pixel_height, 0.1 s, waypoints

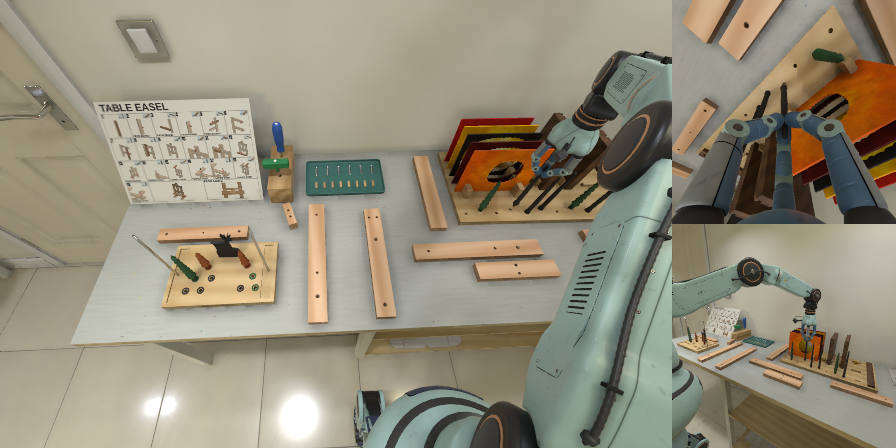R 539 552 525, 0 100 0, -30 0 95, 2, tips 0 -8 146, 8 5 146, -7 4 146. Base. Camera 742, 0 84 55, 100 0 0

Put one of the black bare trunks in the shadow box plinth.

R549178206500500500503t500514492i481489487m519489486 B500500500
